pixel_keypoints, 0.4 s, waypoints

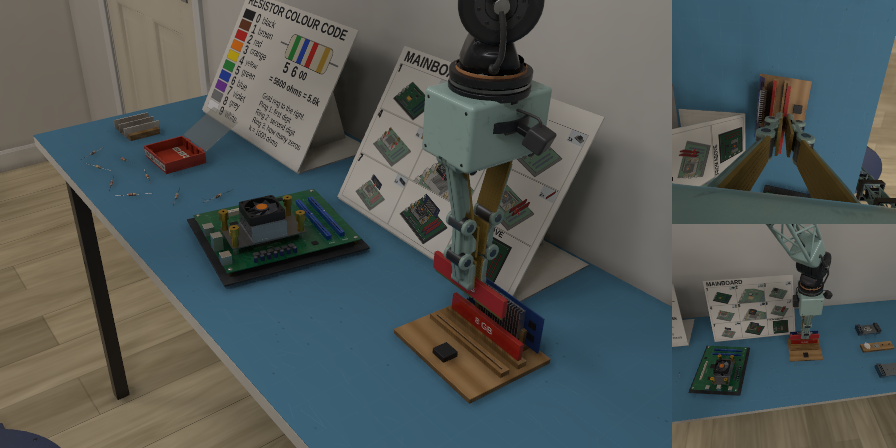R 170 55 890, 1 86 51, -85 28 -45, 6. Camera 632, 0 -86 -51

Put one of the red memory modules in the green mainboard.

R627406510623529509613537509
